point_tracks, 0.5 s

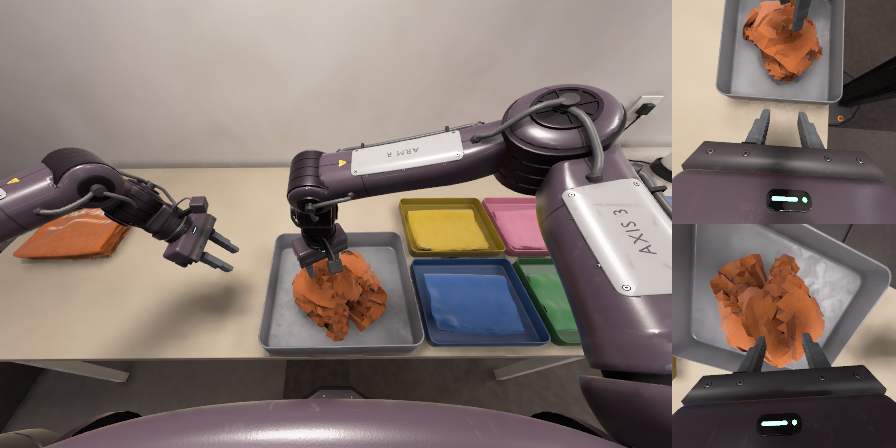R -33 106 589, 1 64 77, -89 35 -28, 52. L -246 78 554, 51 55 66, 0 77 -64, 40. Base. Head 0 50. Camera 699, -1 -64 -77
0: (318.6, 237.2, 0.497)
1: (334.7, 260.5, 0.599)
2: (308.1, 272.4, 0.579)
10: (179.8, 229.2, 0.475)
11: (224.7, 268.4, 0.535)
12: (231.9, 246.2, 0.573)
base: (0.000, 0.000, 0.000)
head: (0.001, 0.874)

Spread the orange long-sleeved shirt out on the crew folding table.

0: (320.2, 245.6, 0.520)
1: (335.2, 266.5, 0.623)
2: (309.8, 278.1, 0.602)
10: (180.0, 229.1, 0.475)
11: (224.9, 268.3, 0.535)
12: (232.1, 246.1, 0.573)
